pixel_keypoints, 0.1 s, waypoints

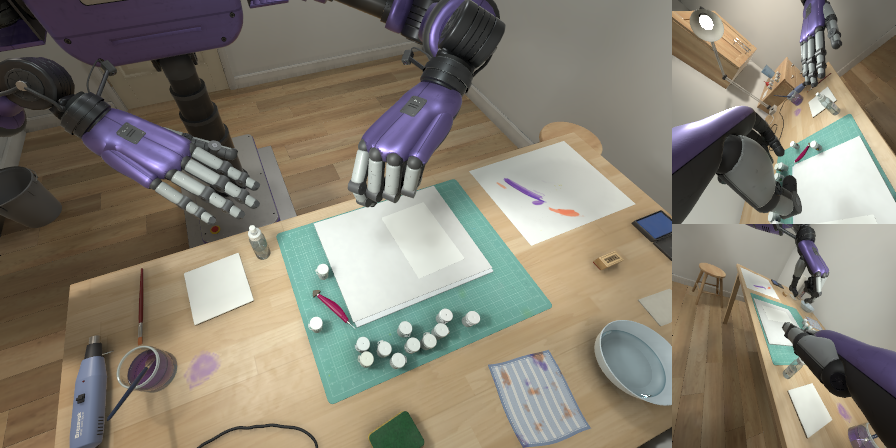R -358 -91 773, 9 50 86, 94 23 -24, 54, tips 97 182 130, 48 255 166, 8 269 179, -31 254 171, -69 210 155. L 108 -59 672, 0 75 66, 76 -43 49, 29, tips 29 -43 198, 28 -120 200, 11 -76 130, -17 -70 115, -38 -68 104. Camera 1507, 1 -53 -84

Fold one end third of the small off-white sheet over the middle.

R359402518371446516395453513i499500500m500500500r500500500l499504494 L568383558567448547555458554t499499500i500500500m500500499r500500500l500500500
